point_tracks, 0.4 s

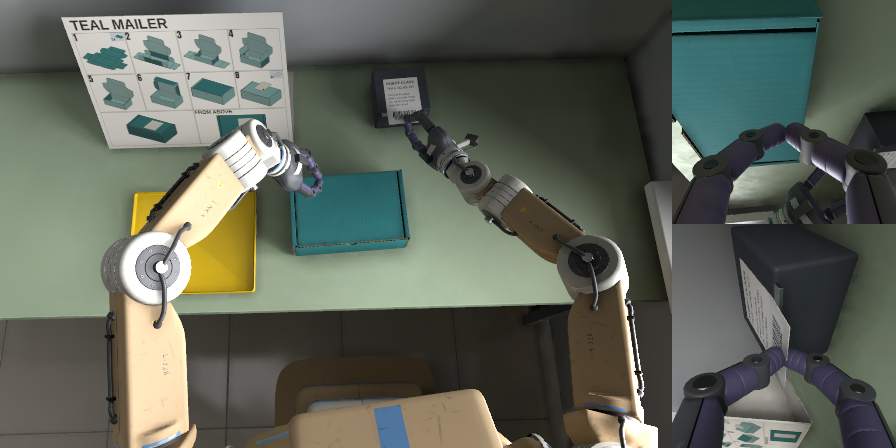R 156 -220 1145, -45 -62 65, 5 71 71, 0, tips 0 -6 145, 0 5 146. L -37 -89 1048, 44 15 89, -12 -97 22, 0, tips 0 8 145, 0 -5 146. Base. Camera 1930, 0 -30 -96
0: (439.5, 150.5, 1.068)
1: (407.7, 117.2, 1.138)
2: (407.2, 125.0, 1.153)
3: (0.000, -0.006, 0.145)
4: (0.000, 0.005, 0.146)
10: (284.4, 163.1, 0.941)
11: (315.5, 173.4, 1.050)
12: (316.6, 183.0, 1.046)
13: (0.000, 0.008, 0.145)
14: (0.000, -0.005, 0.146)
base: (0.000, 0.000, 0.000)

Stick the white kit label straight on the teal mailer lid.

0: (444.0, 141.9, 1.028)
1: (410.7, 108.0, 1.099)
2: (410.2, 116.3, 1.113)
3: (0.000, 0.013, 0.134)
4: (0.000, -0.022, 0.128)
10: (284.6, 163.3, 0.941)
11: (315.6, 173.5, 1.050)
12: (316.7, 183.2, 1.045)
13: (0.000, 0.006, 0.144)
14: (0.000, -0.002, 0.145)
